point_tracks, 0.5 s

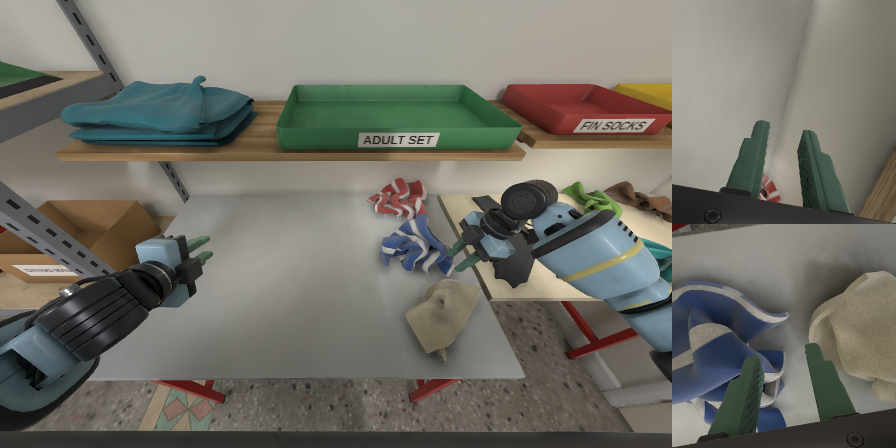R 307 91 568, -28 66 70, 10 74 -67, 34. L -275 50 466, 4 -30 95, 0 -96 -30, 24. Base. Head 0 46. Camera 1306, 0 -70 -72
0: (492.0, 228.4, 0.485)
1: (451.1, 250.2, 0.586)
2: (460.9, 268.3, 0.550)
10: (156.8, 277.2, 0.352)
11: (200.9, 236.9, 0.460)
12: (204.6, 256.6, 0.473)
base: (0.000, 0.000, 0.000)
head: (0.002, 0.799)

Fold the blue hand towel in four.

0: (484.3, 236.0, 0.489)
1: (447.9, 254.1, 0.597)
2: (460.8, 272.1, 0.566)
10: (156.9, 277.2, 0.352)
11: (200.9, 236.9, 0.460)
12: (204.6, 256.5, 0.473)
head: (0.002, 0.800)
